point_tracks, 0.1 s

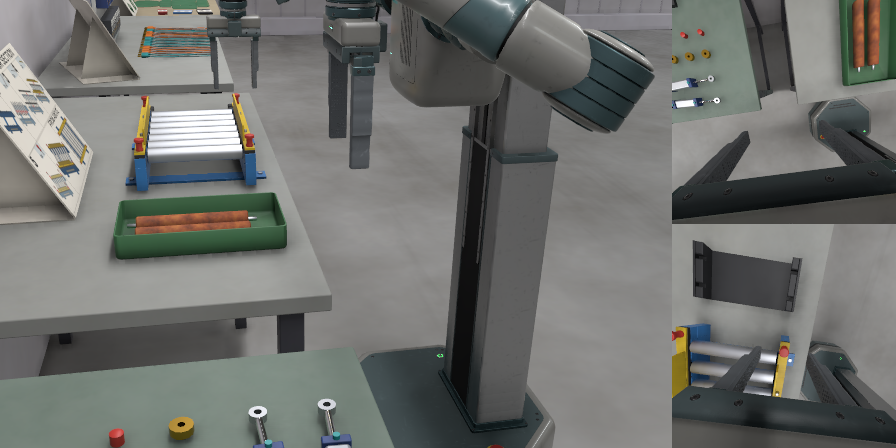R -254 -355 1884, -2 92 39, 98 -6 19, 83. L 16 -108 1000, -1 92 39, -19 -38 90, 128. Base. Camera 544, 1 -92 -39
0: (232.9, 33.8, 1.838)
1: (213.7, 82.8, 1.875)
2: (254.8, 81.9, 1.894)
10: (348.7, 51.6, 0.954)
11: (336.1, 127.5, 1.067)
12: (359.1, 159.0, 0.933)
base: (0.000, 0.000, 0.000)

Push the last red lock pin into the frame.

0: (231.3, 4.9, 1.812)
1: (208.0, 55.4, 1.847)
2: (258.4, 54.2, 1.870)
10: (348.7, 51.7, 0.954)
11: (336.0, 127.6, 1.067)
12: (359.1, 159.2, 0.933)
